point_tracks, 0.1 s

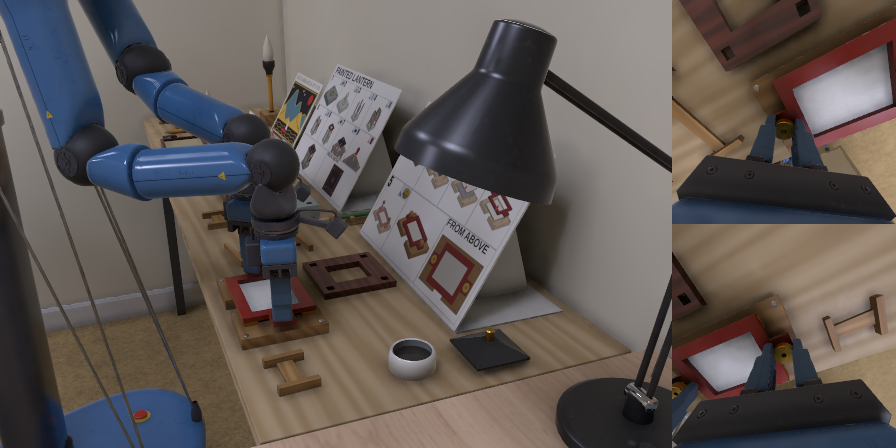R -82 126 1011, 3 93 38, 12 37 -92, 26. L -140 66 1166, 2 93 37, -30 36 -88, 25. Base. Camera 541, -3 -93 -37
0: (276.0, 233.2, 0.965)
1: (280.1, 299.1, 1.032)
2: (281.5, 313.8, 0.990)
10: (250.0, 195.8, 1.121)
11: (249.3, 266.2, 1.146)
12: (259.9, 255.5, 1.186)
base: (0.000, 0.000, 0.000)

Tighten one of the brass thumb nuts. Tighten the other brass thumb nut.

0: (276.2, 232.8, 0.965)
1: (283.9, 296.5, 1.038)
2: (277.3, 316.2, 0.981)
10: (250.2, 194.7, 1.121)
11: (244.5, 266.4, 1.141)
12: (265.2, 253.2, 1.190)
